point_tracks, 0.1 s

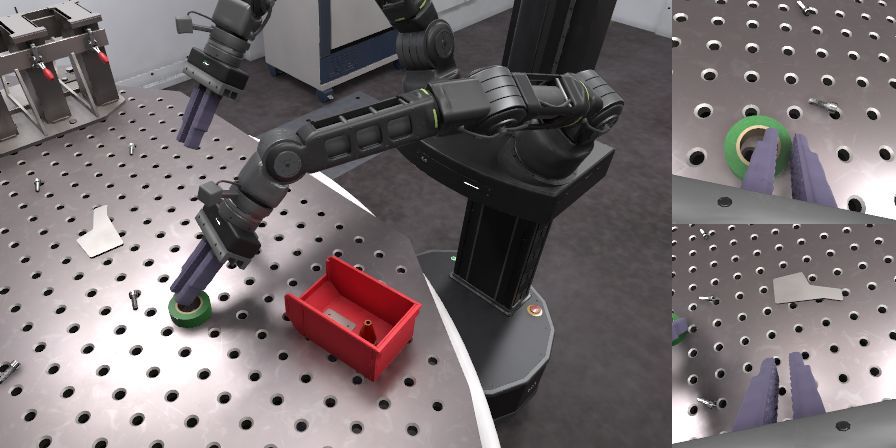R -254 -147 943, -43 87 23, -68 -48 56, 14. L -233 104 836, -60 77 21, -49 -57 66, 15. Camera 1600, 0 -76 -65
0: (214.5, 72.7, 0.916)
1: (193.2, 141.6, 0.934)
2: (182.9, 133.9, 0.953)
10: (226.7, 230.6, 0.810)
11: (179.2, 283.3, 0.847)
12: (186.2, 298.3, 0.824)

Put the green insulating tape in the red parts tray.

0: (214.5, 72.7, 0.916)
1: (193.2, 141.6, 0.934)
2: (183.0, 134.0, 0.953)
10: (227.1, 226.6, 0.807)
11: (180.0, 280.9, 0.842)
12: (185.8, 293.2, 0.822)
